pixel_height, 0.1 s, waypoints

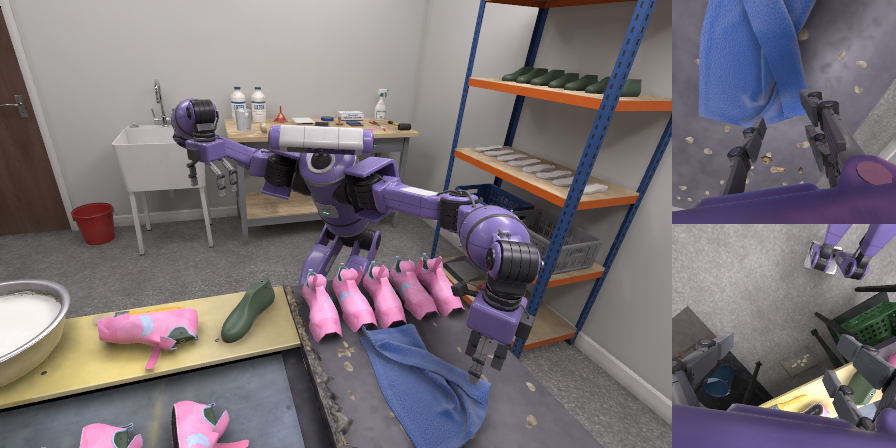R -389 448 1101, 0 100 0, 89 0 -45, 128. L 320 566 522, 0 100 0, 60 0 80, 56. Camera 663, 2 45 89, 100 -5 0

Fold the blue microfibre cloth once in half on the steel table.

R210189214500500500500 L479365091500500500500
